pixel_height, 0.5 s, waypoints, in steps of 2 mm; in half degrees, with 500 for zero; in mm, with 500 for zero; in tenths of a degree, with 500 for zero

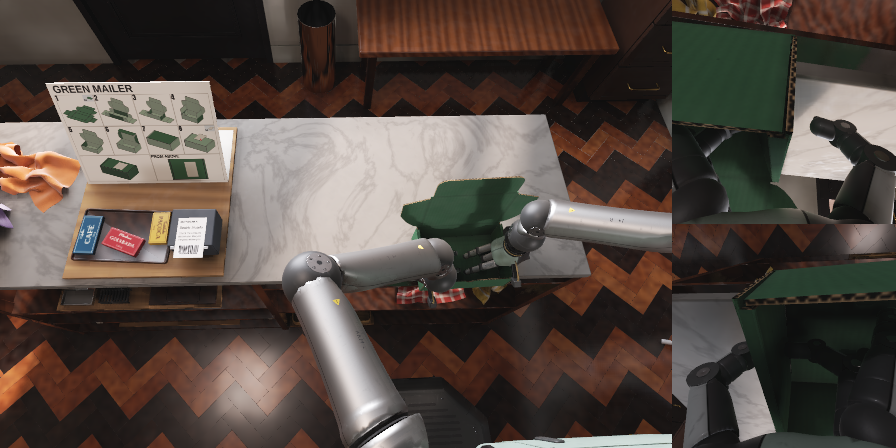R 463 1068 354, 12 99 6, -99 13 -5, 6, tips 0 -17 130, 23 93 137, 0 7 127, -23 87 141. L 234 1062 344, 2 92 40, -100 5 -6, 52, tips 0 35 131, 23 -103 129, 0 -35 132, -23 -99 133. Base. Camera 1940, 1 92 40, 100 -1 0

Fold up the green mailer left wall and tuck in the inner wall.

R498261435500500499494t500504498i500497502m500496499r500495502 L415262439513500501491t500495500m500502500r500496496 B500500500
